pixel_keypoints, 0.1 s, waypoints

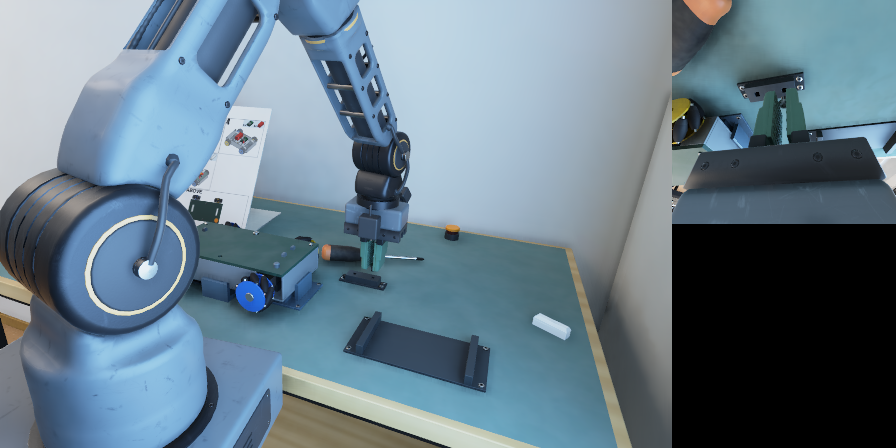R 65 62 725, -4 93 36, 92 17 -34, 9. Base. Camera 362, 3 -93 -35

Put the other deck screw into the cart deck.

R543425484532525483543529487 B500500500
